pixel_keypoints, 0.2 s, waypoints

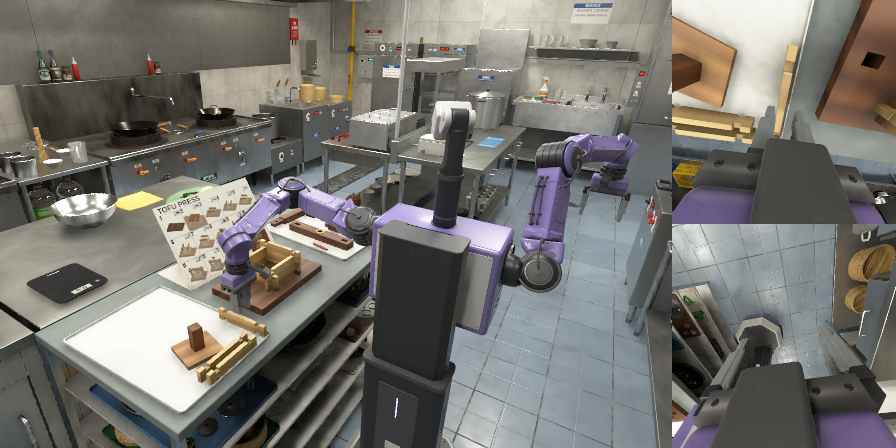R 843 -33 1333, -2 91 42, 86 23 -46, 94. L -276 239 1218, -2 91 42, 50 -36 79, 26. Base. Camera 805, 2 -91 -42

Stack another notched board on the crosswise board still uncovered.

R772430500 L402573501411620501400632501 B500500500
